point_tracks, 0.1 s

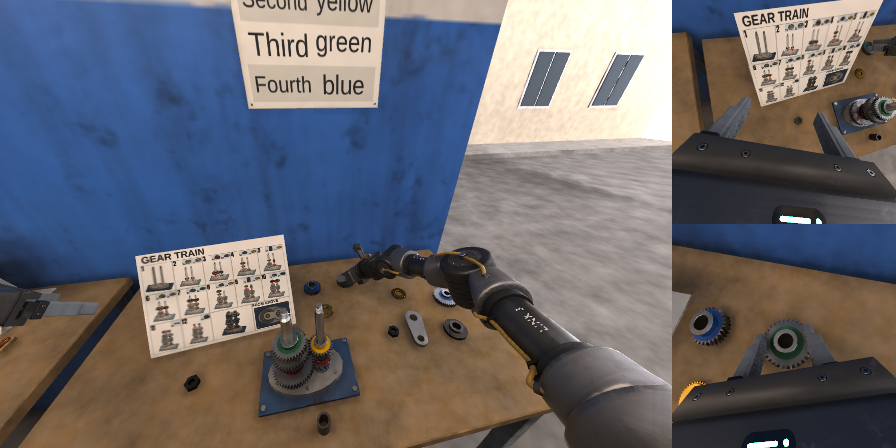R 39 209 907, -46 35 82, 75 -33 57, 52. L -493 146 412, 15 35 93, 97 11 -19, 88. Base. Head -11 30. Camera 1448, 0 -87 -50
0: (361.2, 269.4, 0.809)
1: (338.1, 278.8, 0.886)
2: (351.0, 270.7, 0.927)
10: (-45.5, 300.7, 0.301)
11: (89.1, 308.1, 0.401)
12: (45.3, 297.5, 0.422)
base: (0.000, 0.000, 0.000)
head: (-0.199, 0.522)

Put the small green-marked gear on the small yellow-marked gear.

0: (361.2, 270.3, 0.811)
1: (338.1, 279.6, 0.888)
2: (350.9, 271.4, 0.929)
10: (-45.9, 301.0, 0.300)
11: (88.9, 308.2, 0.401)
12: (45.1, 297.6, 0.422)
